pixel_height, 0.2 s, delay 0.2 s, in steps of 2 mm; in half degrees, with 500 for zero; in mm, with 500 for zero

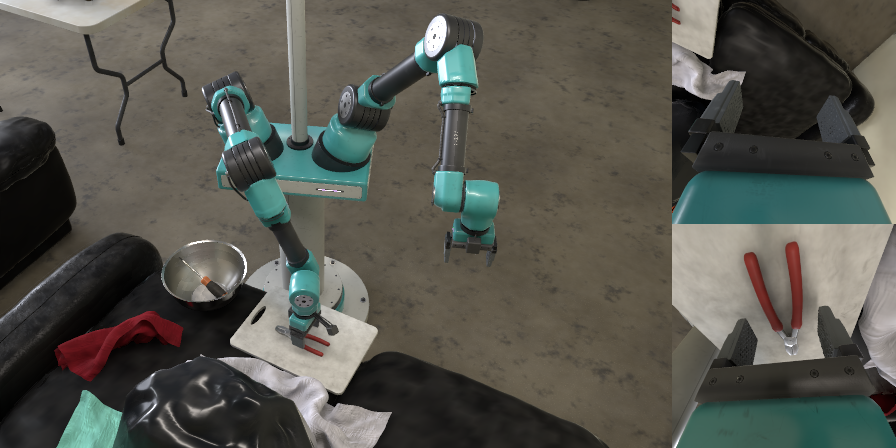R -70 1492 1121, 0 100 0, -46 0 -89, 76. L 344 1130 1086, 0 100 0, 99 0 -12, 94. Camera 2057, 1 69 73, 100 -1 0

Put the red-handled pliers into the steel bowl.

R305338268 L467255464
